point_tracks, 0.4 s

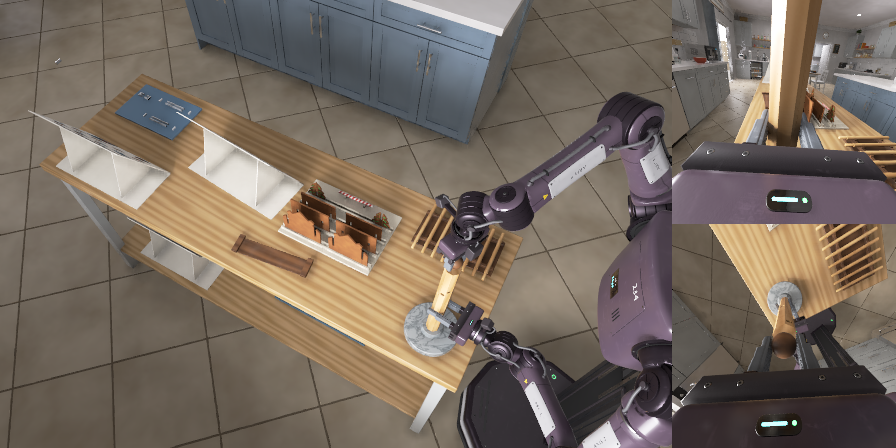R 284 87 1197, 2 54 84, 80 -51 31, 34. L 283 230 1430, -81 -49 33, 59 -69 43, 38. Base. Camera 2375, -2 -54 -84
0: (464.3, 233.3, 1.097)
1: (446.0, 265.8, 1.189)
2: (462.4, 253.8, 1.206)
10: (472.8, 327.6, 1.391)
11: (439.9, 296.5, 1.442)
12: (429.6, 311.9, 1.418)
base: (0.000, 0.000, 0.000)

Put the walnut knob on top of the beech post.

0: (464.8, 233.3, 1.098)
1: (448.0, 264.7, 1.192)
2: (461.4, 254.9, 1.206)
10: (472.6, 328.6, 1.394)
11: (438.8, 299.0, 1.444)
12: (430.4, 311.6, 1.424)
